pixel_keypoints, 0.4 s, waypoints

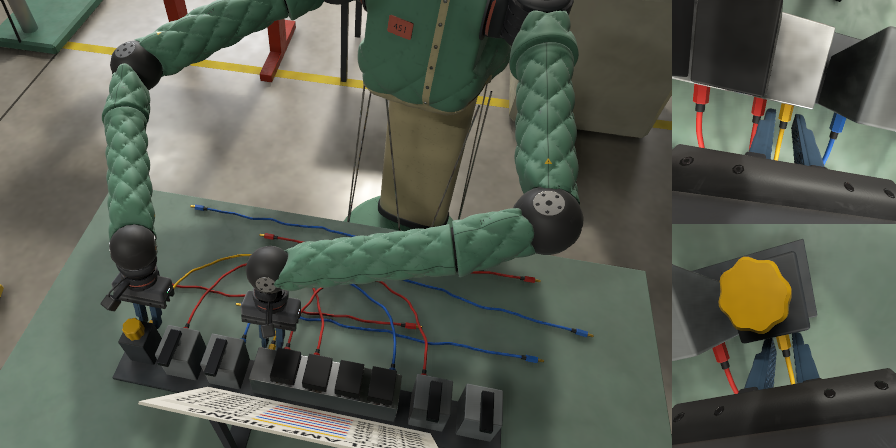R -401 209 1187, -5 79 62, -98 -17 13, 21. L -133 248 1153, -5 78 62, -98 -16 12, 21. Base. Camera 1991, 0 -61 -79

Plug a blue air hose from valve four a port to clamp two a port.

R312561483328627482309617487 L465593478456655477478656481 B500500500
